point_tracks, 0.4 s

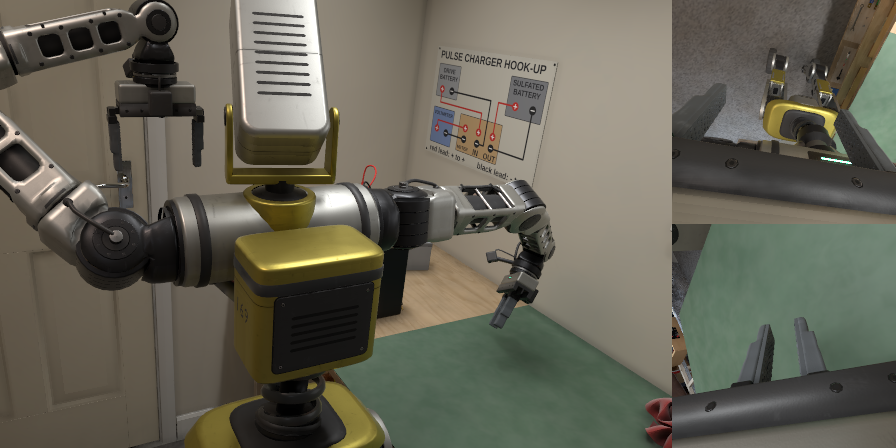R 375 228 1283, -53 83 -18, -5 18 98, 22. L -282 -101 877, -7 93 35, 89 -10 45, 110. Base. Camera 754, 7 -93 -35
0: (520.6, 277.4, 1.304)
1: (499.5, 321.2, 1.262)
2: (493.4, 321.2, 1.304)
10: (154.4, 82.1, 0.834)
11: (198.5, 157.5, 0.906)
12: (113.9, 161.4, 0.848)
base: (0.000, 0.000, 0.000)

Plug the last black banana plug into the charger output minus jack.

0: (520.6, 277.4, 1.304)
1: (499.6, 321.2, 1.262)
2: (493.5, 321.3, 1.304)
10: (154.4, 82.2, 0.835)
11: (198.5, 157.5, 0.906)
12: (113.9, 161.5, 0.848)
base: (0.026, 0.000, 0.000)
